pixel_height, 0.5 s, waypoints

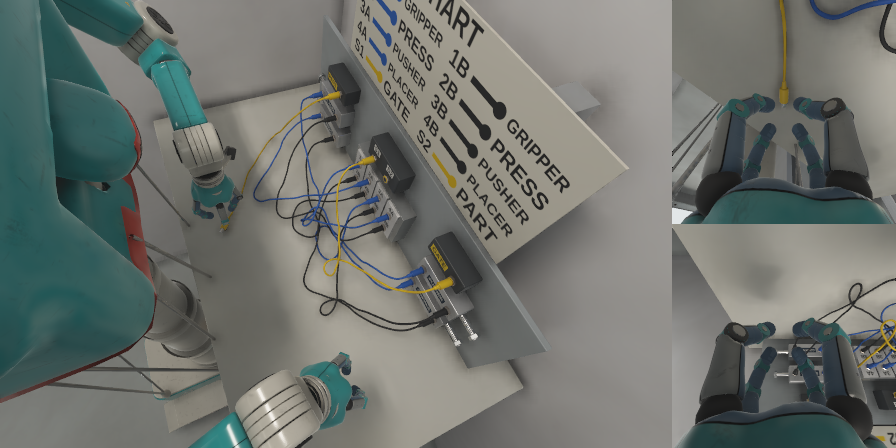R 60 604 28, 40 90 18, 29 -31 91, 30, tips 0 -22 123, 22 0 123, 0 22 123, -22 0 123. L -205 693 391, -3 100 -4, 89 4 46, 32, tips 0 23 123, 22 0 123, 0 -23 123, -23 0 123. Base. Camera 764, 8 88 47, 100 -9 0

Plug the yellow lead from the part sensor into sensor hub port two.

R340384160500500500501i500500501m500500500r500500500 L226218013485501502501t500500500i500500500m500500500r500500500 B500500500
